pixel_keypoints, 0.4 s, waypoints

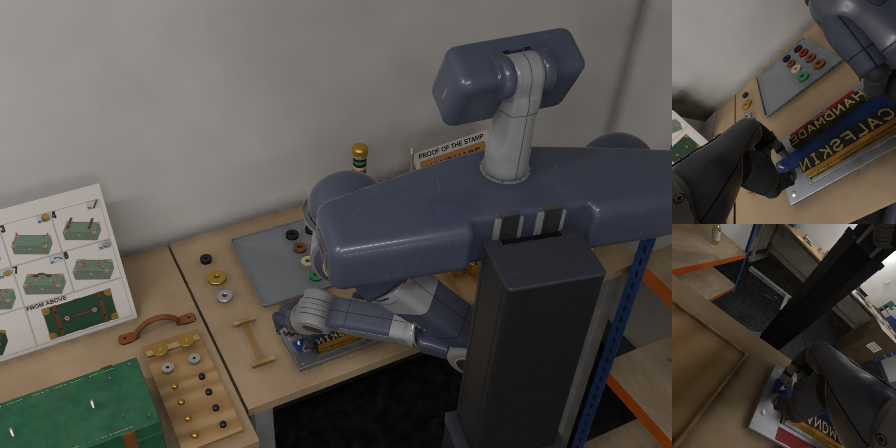R 96 189 1770, 0 75 66, 43 59 -68, 8, tips 15 30 124, 15 62 125, 7 45 63, -10 43 56, -22 41 51. L -68 240 1712, 0 75 66, 43 60 -68, 8, tips 15 -31 124, 15 -62 125, 6 -45 62, -10 -43 56, -22 -42 50. Base. Camera 2147, 0 -75 -66

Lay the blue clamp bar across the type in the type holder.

R546571500541624502548640499t500498500i500502500m500500500r500500500l501499500 L465612500469681499463664501t500502500i500499500m500500501r500500500l501501501 B500500500
